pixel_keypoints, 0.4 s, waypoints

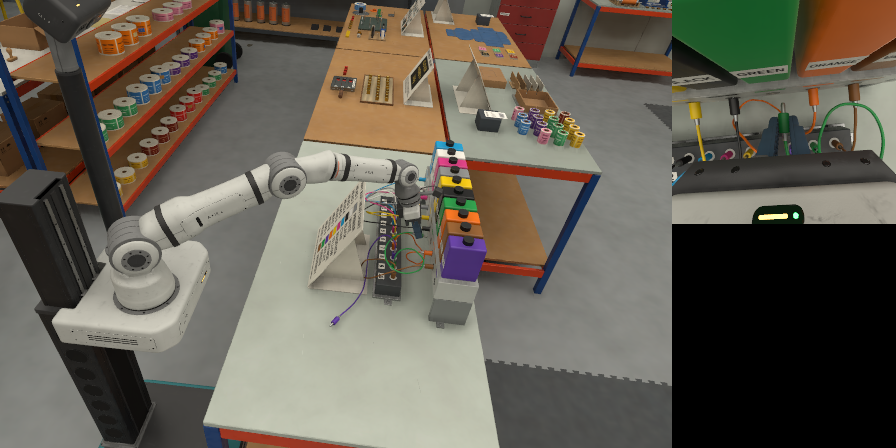R 263 28 1440, 29 79 54, -14 60 -79, 13. Base. Camera 1066, 7 -78 -62

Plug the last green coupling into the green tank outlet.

R567477525581516517581521525 B500500500
